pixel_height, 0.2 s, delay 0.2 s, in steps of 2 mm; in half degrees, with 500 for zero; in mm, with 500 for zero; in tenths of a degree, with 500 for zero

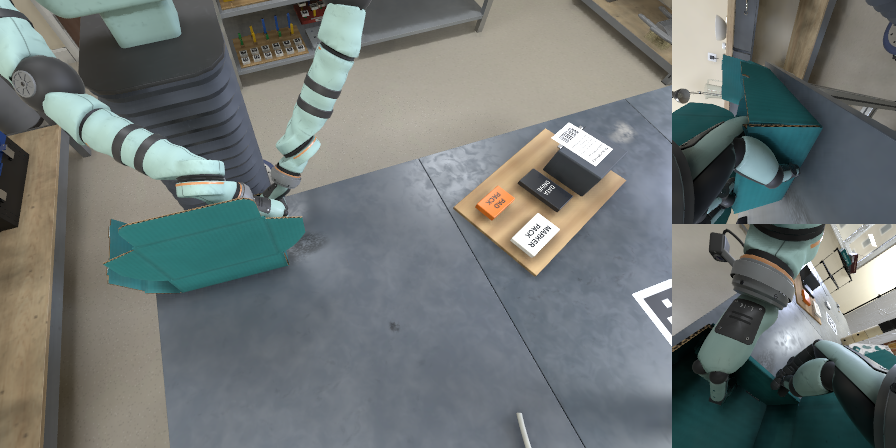R -138 643 334, -1 99 -13, 100 3 9, 0, tips 11 50 99, 17 35 101, 3 36 101. L -149 707 375, 19 86 -47, 93 -1 36, 5, tips 12 -28 104, 17 -43 105, 4 -47 102. Base. Camera 1483, -1 88 47, 100 2 0

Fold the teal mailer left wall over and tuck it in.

R274233412500500501500t506518488i499489494m501495498 L278228382499501500495t504476490i499515493m500500500 B500500500
